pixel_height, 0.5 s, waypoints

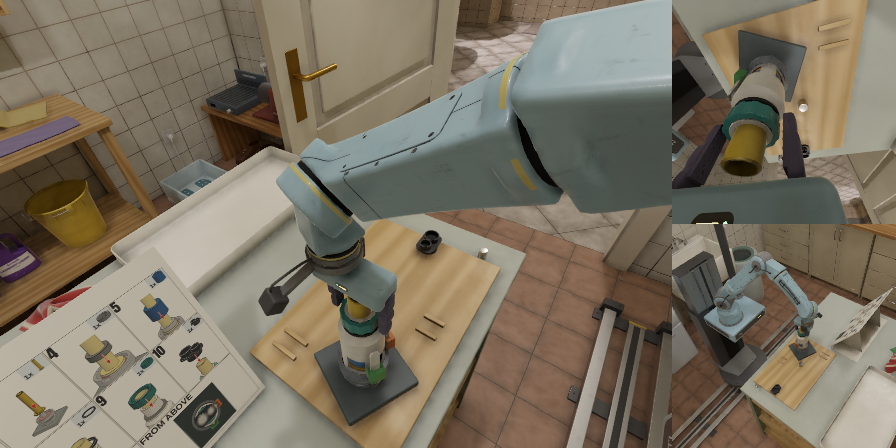R -30 408 288, 0 100 0, -79 0 61, 67. Camera 603, -6 68 73, 100 9 0

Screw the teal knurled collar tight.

R334308193500436500500
